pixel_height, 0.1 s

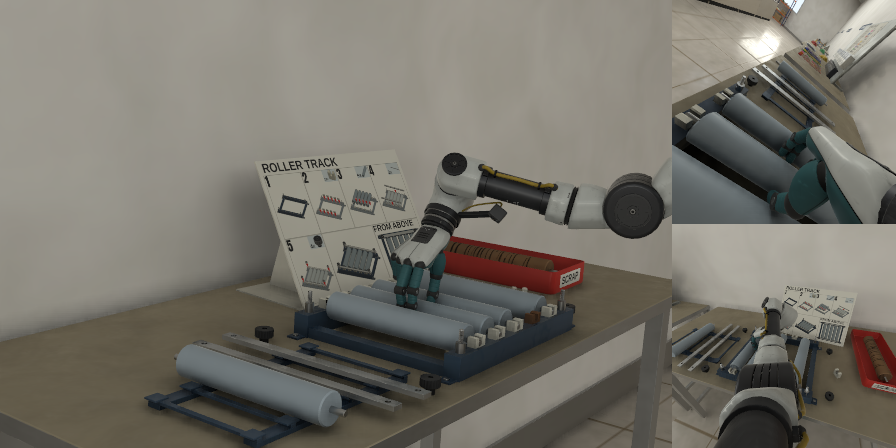R 169 471 1696, -3 100 -4, -62 -5 -79, 48, tips 14 15 124, 23 80 126, 6 77 125, -10 43 56, -22 42 51. Base. Camera 532, 1 19 98, 100 -5 0

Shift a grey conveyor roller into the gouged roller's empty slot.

R419306060500500499505t500497500i500498500m500507501r500500500l500500500 B500500500
